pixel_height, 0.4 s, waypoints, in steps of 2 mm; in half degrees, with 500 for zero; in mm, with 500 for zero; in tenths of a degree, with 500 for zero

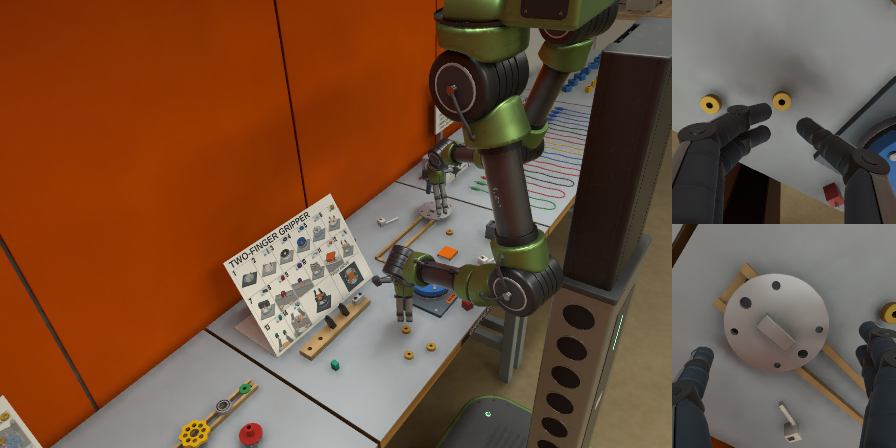R 259 1018 1613, 0 100 -1, 18 -1 -98, 126, tips 0 -75 145, 12 74 146, -12 74 147. L 91 1007 1041, 0 100 0, 17 0 99, 22, tips 0 20 145, 12 -19 146, -12 -19 147. Base. Camera 1883, -6 56 83, 99 10 0

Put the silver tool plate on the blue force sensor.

R434208412501500499500i500500500m500500500 L405311438500500500501t500500500i500500500m500500500 B500500500
